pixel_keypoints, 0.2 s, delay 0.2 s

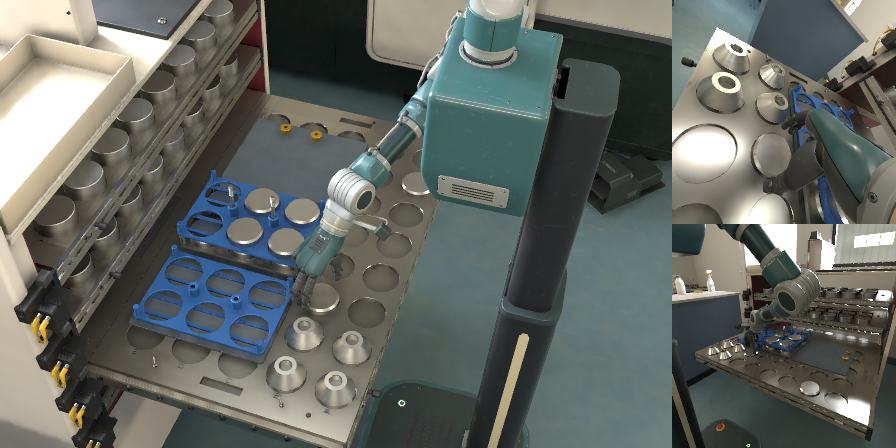R -32 133 1724, -1 69 72, -69 52 -51, 85, tips 15 -3 125, 23 97 125, 6 97 125, -10 40 66, -22 39 59. Base. Camera 1394, 1 -68 -73

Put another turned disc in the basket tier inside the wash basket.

R483547509500584508466624509t500501500i500499500m500497500r500500499l500500500 B500500500
